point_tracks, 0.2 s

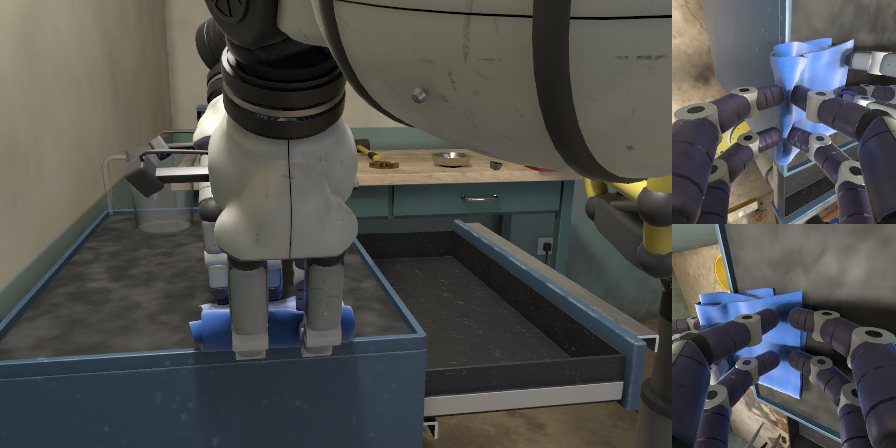R -106 67 726, 8 95 -31, -6 32 95, 10, tips 29 -18 234, 29 18 235, -29 17 234, -29 -18 235. L -54 90 591, -8 72 68, -13 -69 71, 3, tips 29 17 234, 29 -12 231, -29 -14 232, -29 15 233. Camera 1242, 0 -97 -24
0: (241.9, 185.9, 0.764)
1: (244.4, 276.8, 0.712)
2: (246.3, 282.6, 0.740)
3: (0.029, -0.018, 0.234)
4: (0.029, 0.018, 0.235)
5: (-0.029, 0.017, 0.234)
6: (-0.029, -0.018, 0.235)
10: (280.9, 226.3, 0.509)
11: (278.2, 306.4, 0.600)
12: (279.9, 325.6, 0.583)
13: (0.029, 0.017, 0.234)
14: (0.029, -0.012, 0.231)
15: (-0.029, -0.014, 0.232)
16: (-0.029, 0.015, 0.233)

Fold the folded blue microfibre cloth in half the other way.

0: (242.2, 186.1, 0.763)
1: (244.8, 277.2, 0.712)
2: (246.6, 282.7, 0.739)
4: (0.029, 0.017, 0.235)
6: (-0.029, -0.017, 0.234)
10: (280.9, 226.5, 0.509)
11: (278.4, 307.7, 0.599)
12: (279.8, 324.3, 0.584)
13: (0.030, -0.009, 0.220)
14: (0.029, 0.021, 0.214)
15: (-0.029, 0.021, 0.213)
16: (-0.029, -0.023, 0.213)
